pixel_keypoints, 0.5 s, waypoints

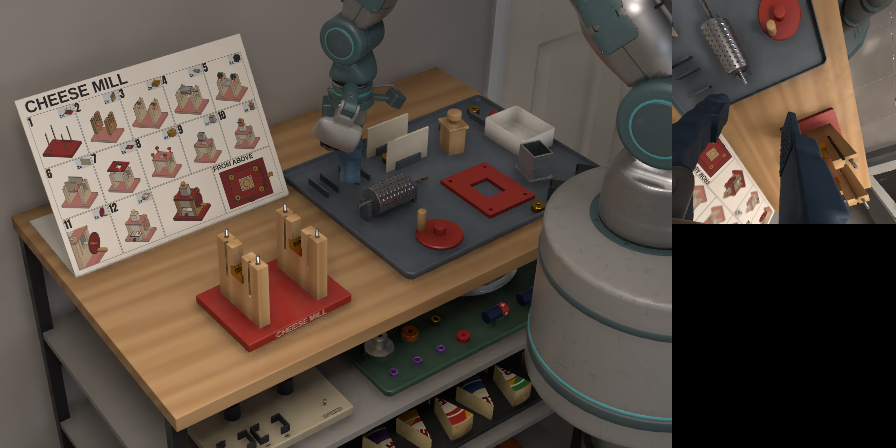R 23 -81 1810, 0 81 58, -6 58 -81, 65. Base. Camera 1165, 1 -81 -59

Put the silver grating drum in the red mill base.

R552309540536385535563421541 B500500500
